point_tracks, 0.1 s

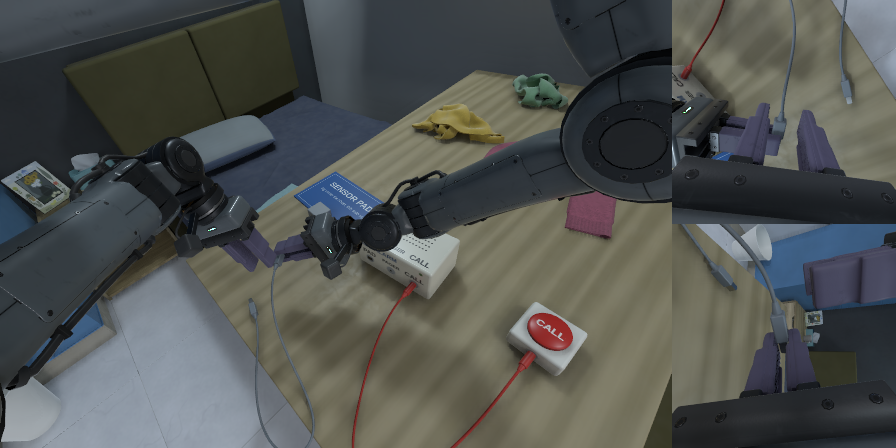R -102 54 602, -88 24 42, -46 -69 -57, 12. L -136 64 544, 46 68 57, -88 24 42, 32. Base. Camera 559, -15 -70 -70
0: (336.8, 237.0, 0.552)
1: (287.8, 255.3, 0.611)
2: (278.9, 245.1, 0.593)
10: (212.5, 211.5, 0.476)
11: (247.7, 261.5, 0.555)
12: (270.0, 256.0, 0.533)
base: (0.000, 0.000, 0.000)

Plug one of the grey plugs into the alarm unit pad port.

0: (336.7, 237.0, 0.552)
1: (286.2, 253.4, 0.608)
2: (280.5, 246.9, 0.596)
10: (221.3, 213.3, 0.490)
11: (254.4, 261.9, 0.569)
12: (276.4, 256.5, 0.547)
